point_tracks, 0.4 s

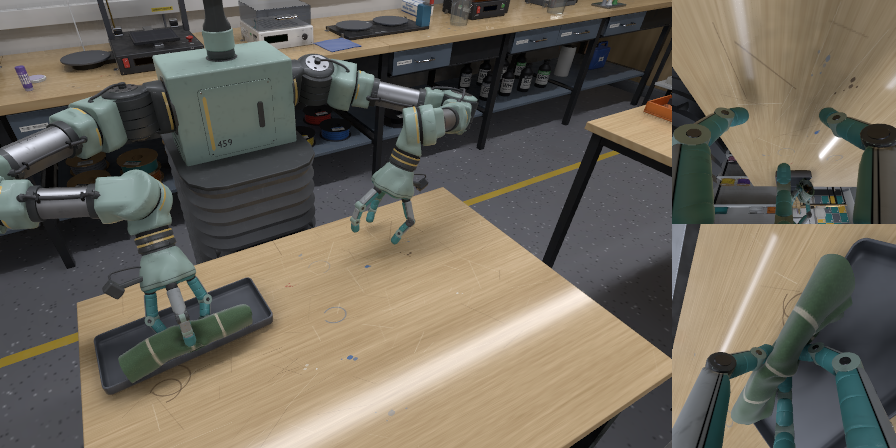R -247 185 712, 29 95 9, -40 3 92, 28, tips 0 -21 147, 19 12 146, -19 13 147. L 85 7 947, -35 86 37, 85 46 -27, 89, tips 0 53 146, 46 -26 147, -45 -26 146. Base. Camera 628, 0 -79 -61
0: (163.6, 265.8, 0.701)
1: (188.3, 336.6, 0.690)
2: (186.1, 330.7, 0.734)
3: (0.000, -0.021, 0.147)
4: (0.019, 0.012, 0.146)
5: (-0.019, 0.013, 0.147)
10: (395.0, 177.4, 0.902)
11: (395.0, 237.5, 0.933)
12: (352.2, 214.8, 0.962)
13: (0.000, 0.053, 0.146)
14: (0.046, -0.026, 0.147)
15: (-0.045, -0.026, 0.146)
base: (0.000, 0.000, 0.000)

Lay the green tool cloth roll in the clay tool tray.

0: (164.0, 266.3, 0.717)
1: (187.6, 335.7, 0.706)
2: (185.6, 330.2, 0.748)
3: (0.000, -0.019, 0.146)
4: (0.019, 0.011, 0.146)
5: (-0.019, 0.011, 0.146)
10: (395.0, 177.4, 0.902)
11: (394.9, 237.5, 0.933)
12: (352.2, 214.8, 0.962)
13: (0.000, 0.052, 0.146)
14: (0.046, -0.027, 0.146)
15: (-0.046, -0.027, 0.146)
